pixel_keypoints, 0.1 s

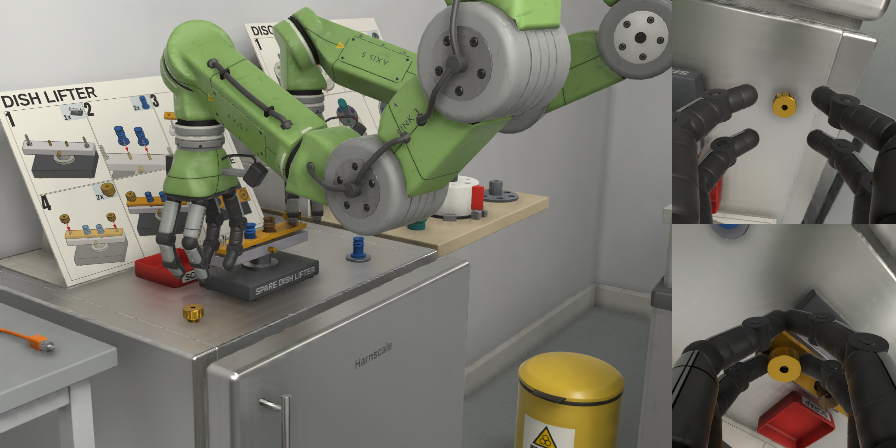R -48 -17 1310, -1 96 27, 10 27 -96, 0, tips 18 -4 146, 18 6 146, -18 17 146, -18 -18 146. L -165 50 1102, -1 96 27, -46 23 -85, 37, tips 18 26 146, 18 -26 146, -18 -27 146, -18 26 147. Base. Camera 422, 1 -96 -27

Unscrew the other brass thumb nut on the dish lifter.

R466361505463476505470481504t500516491i500476486m500475488r500525489 L365418500354568498382547502t500500500i500500500m500500500r500501500 B500500500
